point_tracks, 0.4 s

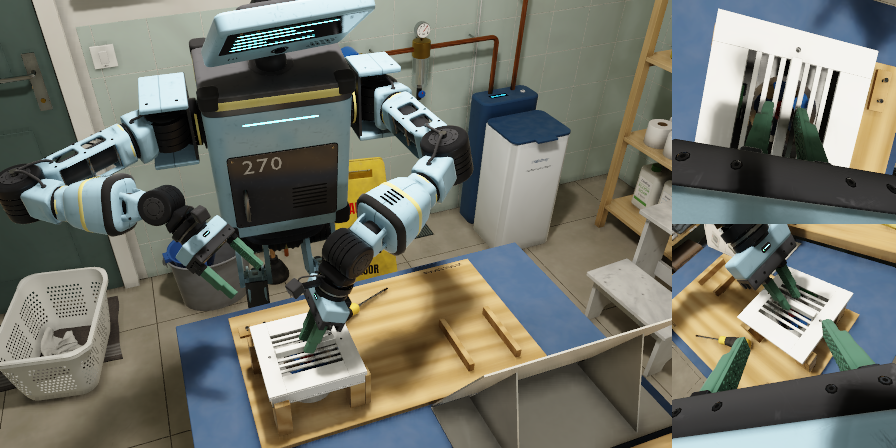R -179 102 1147, 74 67 4, -44 54 -72, 82. L -54 225 1147, -36 83 42, -31 -53 79, 24. Base. Camera 988, -3 -81 -59
0: (195.6, 234.6, 1.142)
1: (256.6, 260.5, 1.184)
2: (227.5, 292.3, 1.110)
10: (329.2, 290.9, 1.097)
11: (304.0, 332.0, 1.165)
12: (310.1, 347.8, 1.129)
base: (0.000, 0.000, 0.000)

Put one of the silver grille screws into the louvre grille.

0: (204.1, 252.4, 1.178)
1: (251.0, 278.4, 1.251)
2: (244.1, 299.6, 1.198)
10: (350.4, 263.3, 1.107)
11: (323.8, 305.9, 1.174)
12: (332.3, 321.8, 1.137)
